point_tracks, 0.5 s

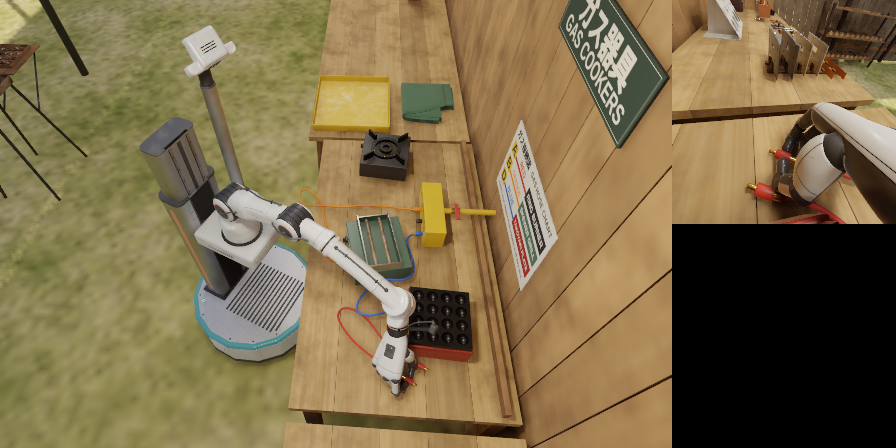R 235 510 1357, 41 67 62, -56 72 -41, 1, tips 25 50 154, 26 82 155, 9 62 92, -14 58 82, -31 58 74. Base. Camera 2212, -2 -60 -80
0: (395.8, 363.4, 1.282)
1: (409.1, 377.7, 1.361)
2: (406.0, 383.2, 1.353)
3: (0.025, 0.050, 0.154)
4: (0.026, 0.082, 0.155)
5: (0.009, 0.062, 0.092)
6: (-0.014, 0.058, 0.082)
7: (-0.031, 0.058, 0.074)
base: (0.000, 0.000, 0.000)

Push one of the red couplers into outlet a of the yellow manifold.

0: (391.2, 354.2, 1.233)
1: (407.5, 371.5, 1.304)
2: (404.4, 377.1, 1.296)
3: (0.026, 0.058, 0.150)
4: (0.027, 0.075, 0.152)
5: (0.009, 0.064, 0.089)
6: (-0.015, 0.061, 0.079)
7: (-0.031, 0.060, 0.072)
